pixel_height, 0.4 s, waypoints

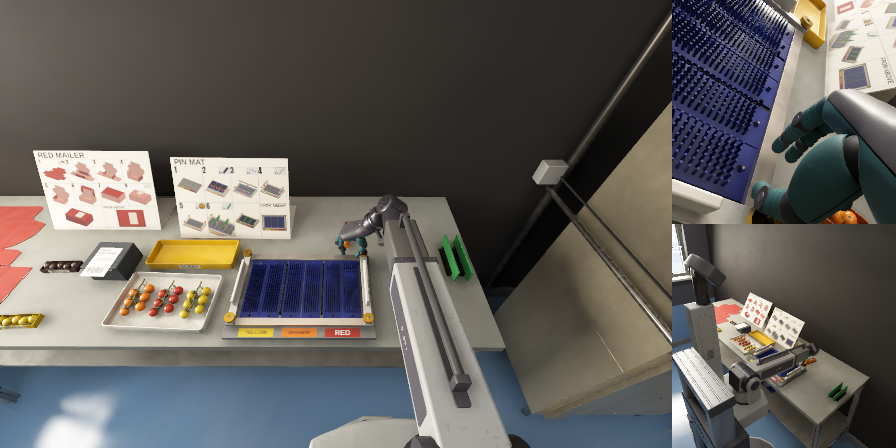R 50 762 612, 0 100 -1, -98 0 18, 32, tips 22 24 122, 24 71 123, 6 71 122, -9 32 79, -17 28 71. Base. Head 1 46. Camera 832, 0 72 70, 100 0 0

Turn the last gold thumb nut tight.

R357247069500500500501t493499500i500499500m500500500r500500499l501500501 B501500500 E500500
